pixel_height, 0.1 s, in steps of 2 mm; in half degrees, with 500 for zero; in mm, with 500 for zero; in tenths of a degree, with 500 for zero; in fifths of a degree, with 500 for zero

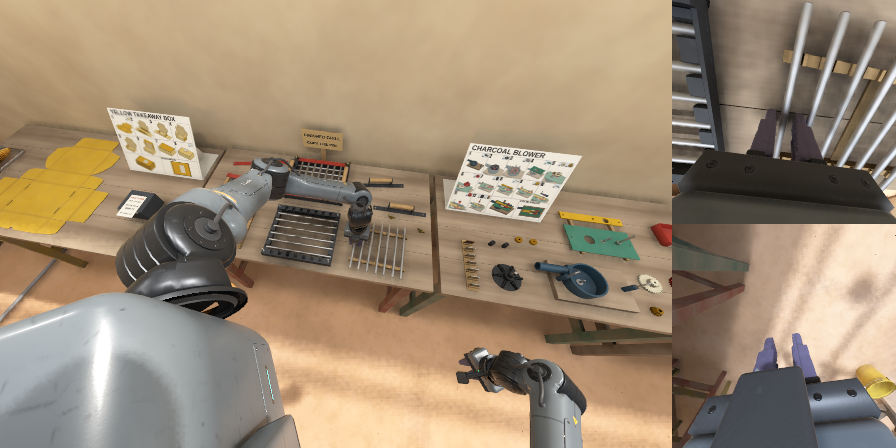R 414 835 -39, 0 100 0, 37 -1 -93, 24. L 82 864 411, 0 100 0, 97 0 -22, 24. Base. Head 68 60. Camera 1709, 0 87 50, 100 0 0

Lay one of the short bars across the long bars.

R467366437 L354241423500500500476 B500500500
